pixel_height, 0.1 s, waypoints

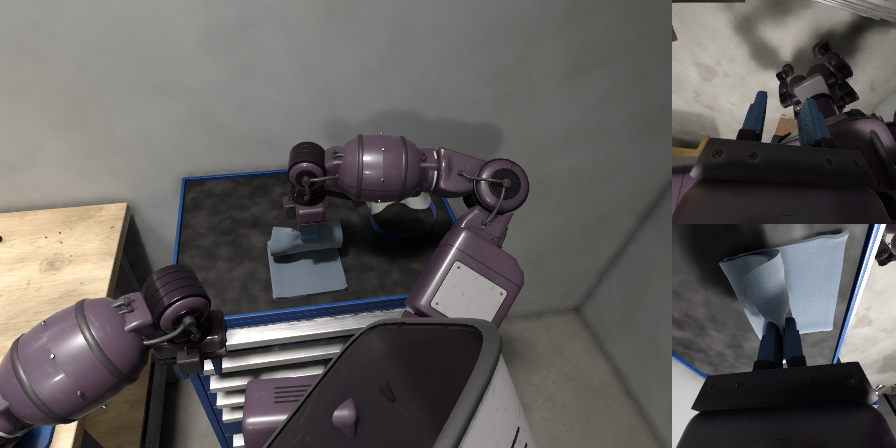R -39 697 651, 0 100 -1, 20 -1 -98, 8. L -194 667 338, 0 100 0, 98 0 18, 40. Camera 805, 2 72 69, 100 -3 0

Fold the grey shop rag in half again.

R311254067500501501499 L200361138501500500500
